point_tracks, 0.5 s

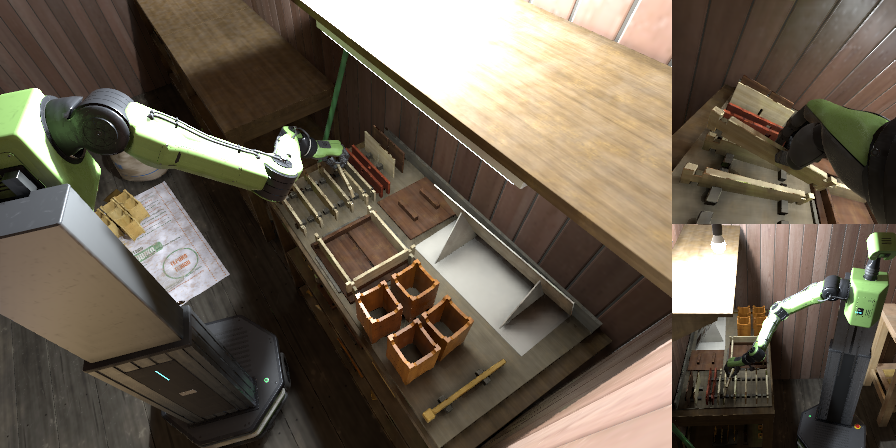R 5 -201 1308, 28 51 81, 91 -42 -6, 5, tips 14 37 125, 23 57 126, 7 58 125, -10 38 58. Base. Camera 1054, -8 -60 -80
0: (325.6, 139.0, 1.211)
1: (333.1, 164.9, 1.309)
2: (339.9, 161.7, 1.308)
3: (0.014, 0.037, 0.125)
4: (0.023, 0.057, 0.126)
5: (0.007, 0.058, 0.125)
6: (-0.010, 0.038, 0.058)
base: (0.000, 0.000, 0.000)

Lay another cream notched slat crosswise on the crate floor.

0: (321.8, 134.7, 1.209)
1: (329.8, 161.8, 1.305)
2: (335.5, 160.9, 1.300)
3: (0.016, 0.046, 0.121)
4: (0.023, 0.052, 0.124)
5: (0.006, 0.055, 0.124)
